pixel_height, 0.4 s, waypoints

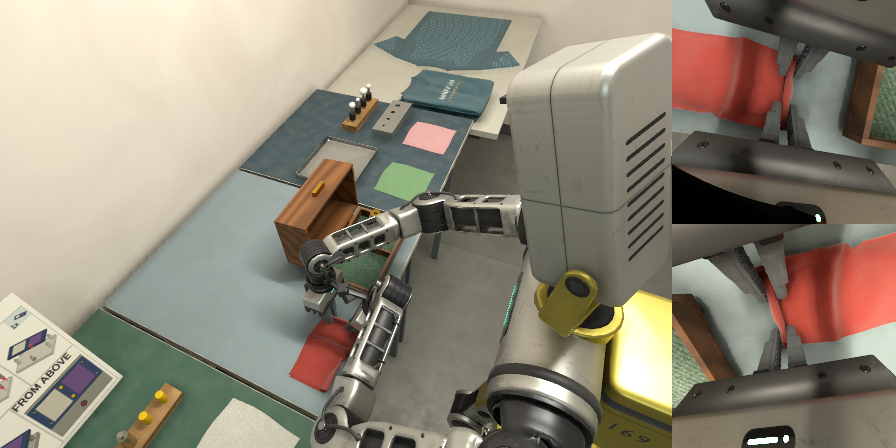R -71 895 522, 8 99 -13, -47 -7 -88, 10. L -17 893 495, -43 89 17, 47 6 88, 11. Base. Camera 910, -5 73 68, 100 6 0

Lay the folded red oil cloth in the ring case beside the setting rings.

R329317011499500500497 L351326012498500500494
